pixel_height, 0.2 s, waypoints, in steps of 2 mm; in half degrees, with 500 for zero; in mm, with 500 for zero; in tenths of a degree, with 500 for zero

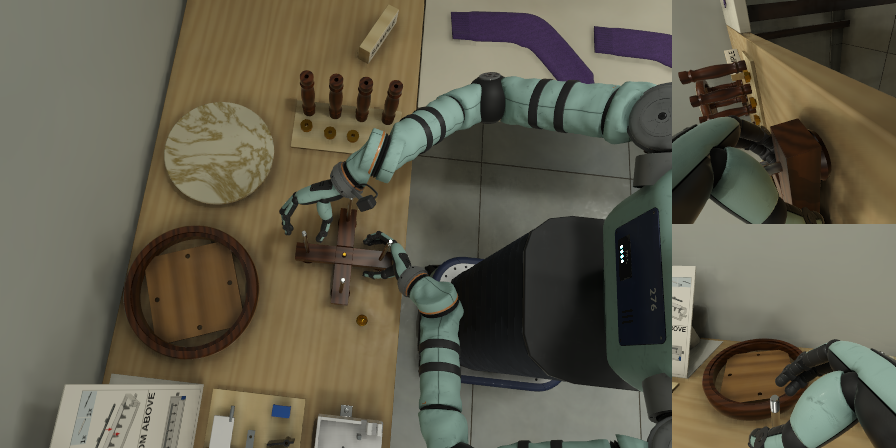R -43 862 207, -19 71 -68, -96 1 27, 44, tips 13 11 104, 18 67 106, 3 68 105. L 88 1035 193, -78 62 8, -10 0 -99, 55, tips 13 -5 105, 18 -73 106, 4 -73 105. Base. Camera 1841, 2 97 25, 100 -2 0

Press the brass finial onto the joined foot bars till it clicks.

R304225499500500500501t500500500i501499500m500499500 L381257408500500500501t500500500i500500500m500500500 B500500500
